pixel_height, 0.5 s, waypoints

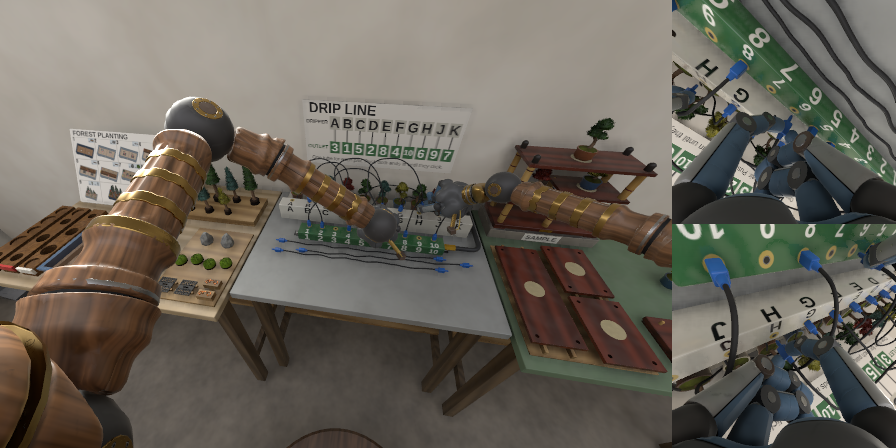R 316 588 722, -43 69 58, -40 -72 56, 0, tips 0 33 125, 15 1 176, 0 -27 67, -14 3 176. L 143 621 649, 14 69 71, -14 72 -68, 0, tips 0 -33 125, 13 0 175, 0 27 67, -15 0 176. Base. Camera 699, 0 68 73, 100 0 0

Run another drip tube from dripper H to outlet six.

R422206104498500503500t500501496i496500498m501535459r504500498 L377227073501500504501t500499497i491500494m501465459r510500494 B500500500
